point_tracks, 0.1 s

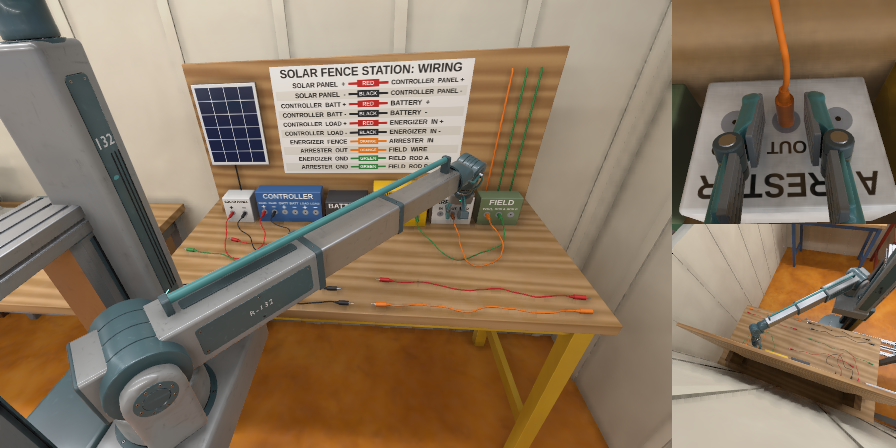R 413 -34 1140, 10 57 82, -99 -2 13, 28. Base. Camera 673, -5 -84 -54
0: (460.3, 190.9, 1.042)
1: (459.9, 213.3, 1.136)
2: (445.8, 213.1, 1.143)
base: (0.000, 0.000, 0.000)

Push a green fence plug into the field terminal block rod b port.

0: (462.1, 187.1, 1.022)
1: (461.5, 210.3, 1.117)
2: (447.2, 210.1, 1.123)
